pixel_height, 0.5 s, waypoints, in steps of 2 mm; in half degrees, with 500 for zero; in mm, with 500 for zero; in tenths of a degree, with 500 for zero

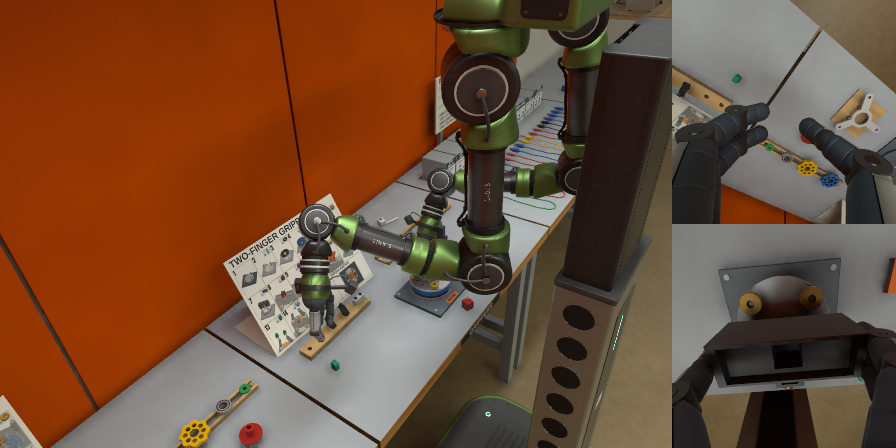R 179 961 1201, 1 100 0, 63 -1 77, 116, tips 0 -65 146, 12 68 147, -12 68 147. L -110 802 800, 0 100 0, -17 0 -99, 27, tips 0 23 146, 12 -21 147, -12 -22 146. Base. Camera 1883, -6 56 83, 99 10 0

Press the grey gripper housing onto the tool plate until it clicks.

R428262456500500500485t500534503i500469504m500468504 L322326541500499501501t500500500i500501500m500500500 B500500500
